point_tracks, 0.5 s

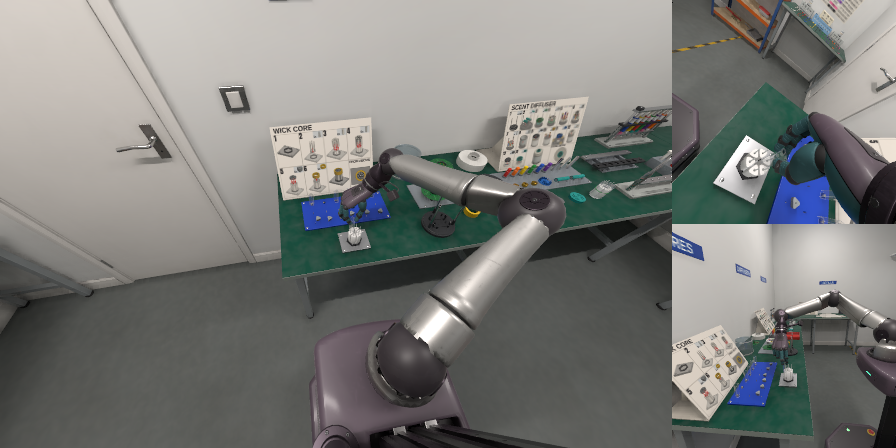R 58 -16 797, 2 65 76, -98 17 -13, 10, tips 16 33 124, 24 57 126, 6 60 125, -10 41 60, -21 40 55. Base. Head -9 52. Camera 1516, 0 -62 -79
0: (353.1, 192.5, 0.706)
1: (355.7, 217.6, 0.799)
2: (347.4, 219.0, 0.795)
3: (0.016, 0.033, 0.124)
4: (0.024, 0.057, 0.126)
5: (0.006, 0.060, 0.125)
6: (-0.010, 0.041, 0.060)
7: (-0.021, 0.040, 0.055)
base: (0.000, 0.000, 0.000)
head: (-0.150, 0.901)

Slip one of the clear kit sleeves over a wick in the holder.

0: (353.0, 195.0, 0.714)
1: (354.2, 219.8, 0.806)
2: (348.7, 220.8, 0.804)
3: (0.016, 0.037, 0.123)
4: (0.023, 0.054, 0.125)
5: (0.006, 0.057, 0.124)
